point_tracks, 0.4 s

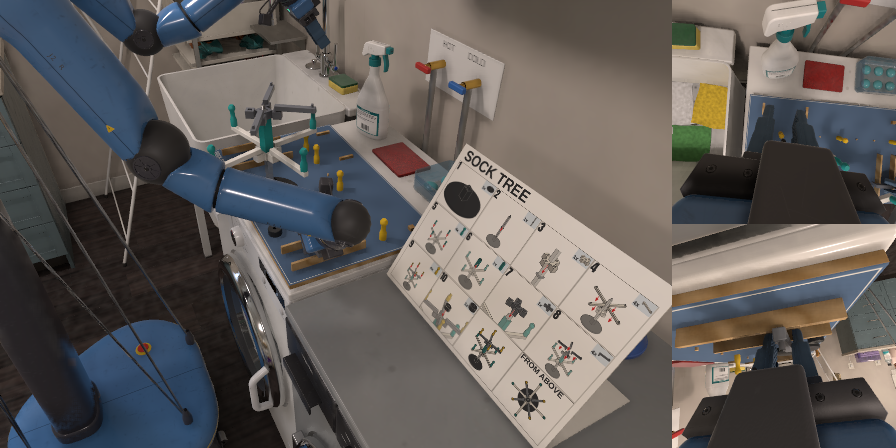R -47 35 1054, -30 16 94, -90 26 -34, 22. L -38 -456 1264, 49 56 67, 37 56 -74, 26. Base. Camera 1570, 0 -79 -62
0: (329.3, 231.5, 0.941)
1: (321.5, 237.4, 1.061)
2: (302.8, 243.0, 1.047)
10: (293.3, -2.4, 1.184)
11: (323.1, 41.6, 1.247)
12: (316.6, 36.1, 1.281)
base: (0.000, 0.000, 0.000)

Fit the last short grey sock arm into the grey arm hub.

0: (328.8, 231.4, 0.941)
1: (316.2, 238.9, 1.057)
2: (307.3, 241.5, 1.051)
10: (293.1, -2.5, 1.184)
11: (322.9, 41.5, 1.247)
12: (316.5, 36.0, 1.281)
